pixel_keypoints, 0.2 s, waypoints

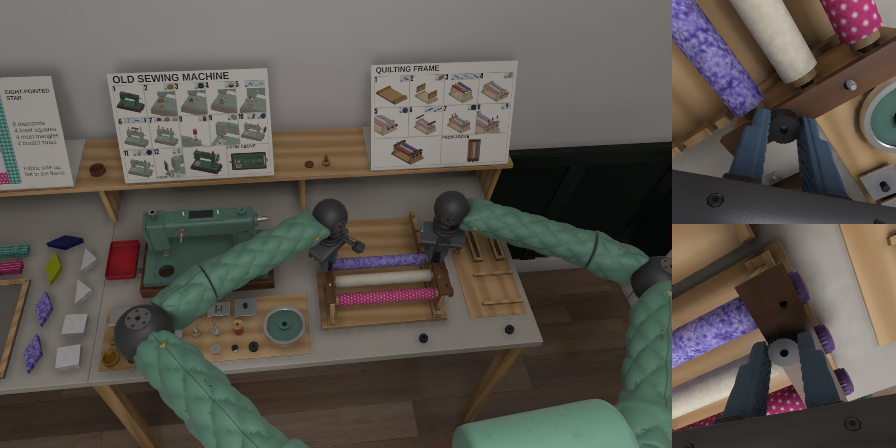R 281 89 1532, -4 62 78, 99 12 -4, 23. L -21 109 1503, -3 61 79, -64 60 -49, 23. Base. Camera 1391, 4 -62 -78

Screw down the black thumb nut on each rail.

R607507500593541503604550497 L492519502485560505497554497 B500500500
